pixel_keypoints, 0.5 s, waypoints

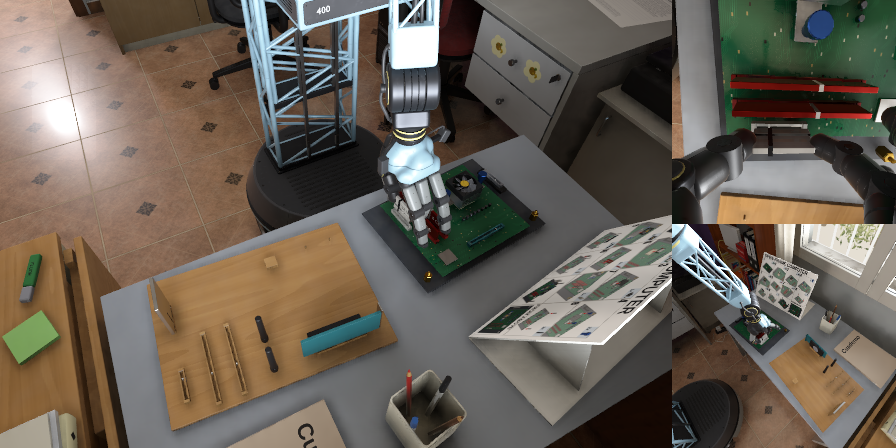R 144 -42 959, 7 67 74, 52 60 -60, 47, tips 0 -37 175, 30 94 176, 0 33 177, -30 98 175. Camera 1552, -1 -61 -79

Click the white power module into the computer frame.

R570405504559460499575482508t500525492i500501500m500464487r500498500
